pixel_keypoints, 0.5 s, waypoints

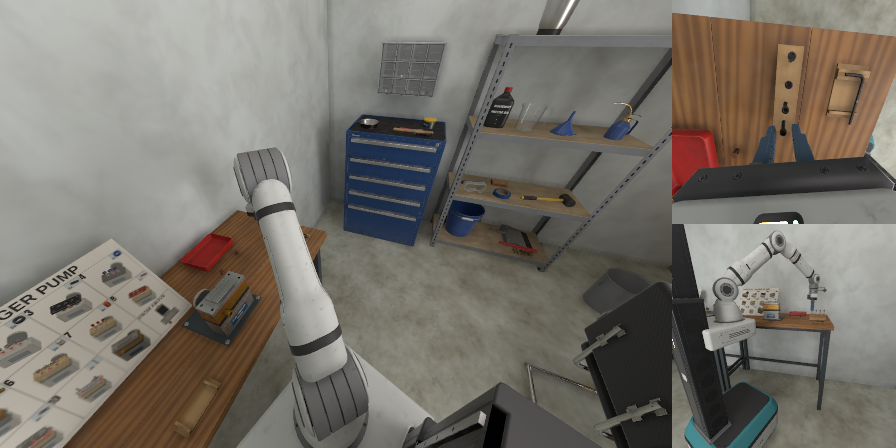R -282 18 922, 0 76 64, 99 11 -12, 22. Base. Head -51 40. Camera 1496, 0 -76 -64

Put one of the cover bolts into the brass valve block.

R425469500428504499433506501 B500500500
